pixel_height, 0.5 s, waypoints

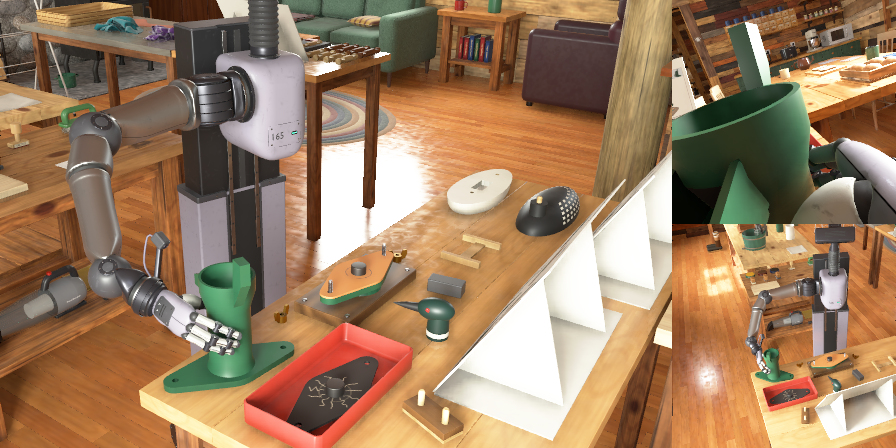R -162 622 993, 86 41 32, 35 0 -94, 81, tips 13 -11 103, 17 89 104, 3 90 105, -11 90 102. Base. Camera 712, 1 41 91, 100 -2 0

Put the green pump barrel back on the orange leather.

R230320090500500500481t500513501i500483501m500487500r500487500 B500500500
